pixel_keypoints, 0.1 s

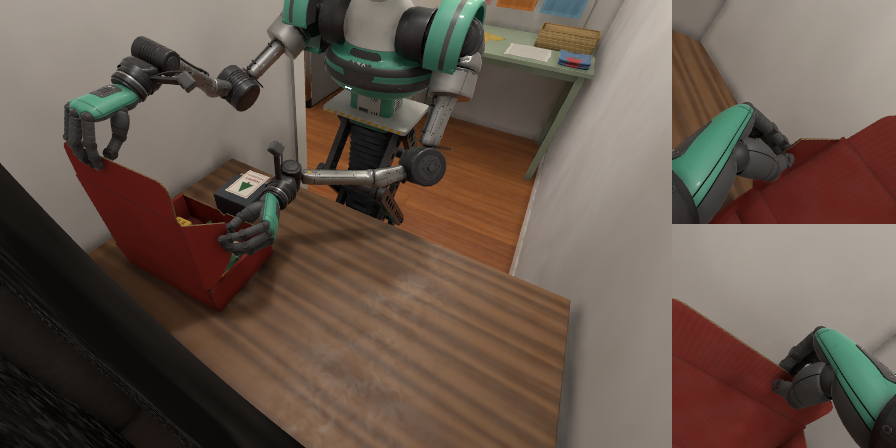R -412 -107 581, -26 92 30, -38 19 -91, 0, tips 15 36 124, 19 49 124, 4 49 125, -13 50 122, -28 54 110. L -215 25 643, -84 42 -33, -54 -60 59, 0, tips 13 -40 124, 18 -52 125, 3 -52 124, -13 -52 121, -27 -50 109. Base. Camera 694, 4 -71 -70

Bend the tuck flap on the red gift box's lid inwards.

R284305545275407515264405515t504532484i501487494m501492495r501494498l502496499 L444481502386514502390524502t498471485i502517492m501507496r501505498l500499500 B500500500
